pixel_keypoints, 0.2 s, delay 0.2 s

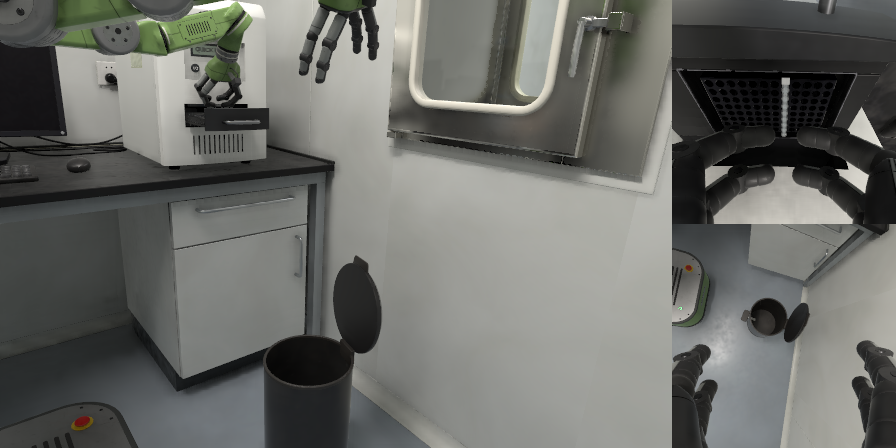R 7 -289 799, -10 73 68, 63 -48 61, 126, tips 18 -74 147, 18 74 147, -18 74 147, -18 -74 147. L -353 -349 1329, -36 70 62, -78 15 -61, 16, tips 18 17 130, 18 -15 130, -18 -15 130, -18 15 130. Camera 1071, 4 -95 -30

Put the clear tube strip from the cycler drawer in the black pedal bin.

R511147500 L388281507373335504386334508t500500500i500499500m500499500r500501500
